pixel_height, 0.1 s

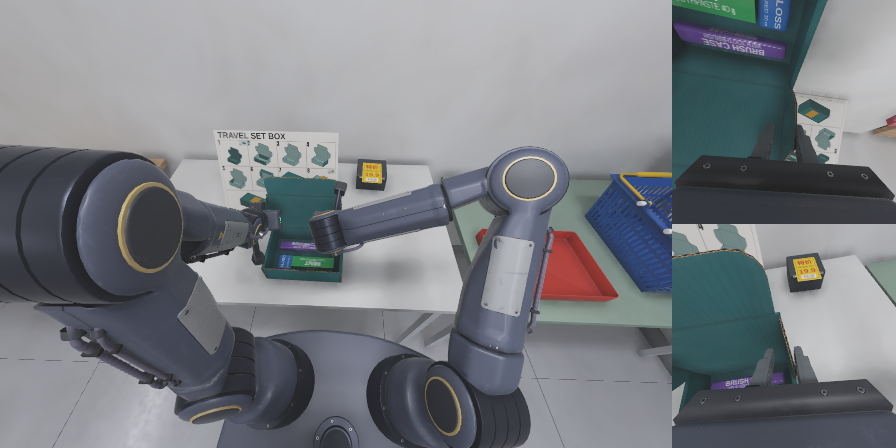R 9 536 416, 10 71 70, 99 0 -14, 28. L -197 535 424, -3 71 70, -100 0 -5, 28. Base. Camera 710, 0 80 59, 100 0 0

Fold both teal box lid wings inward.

R336218175500496500499 L269215176501504500499
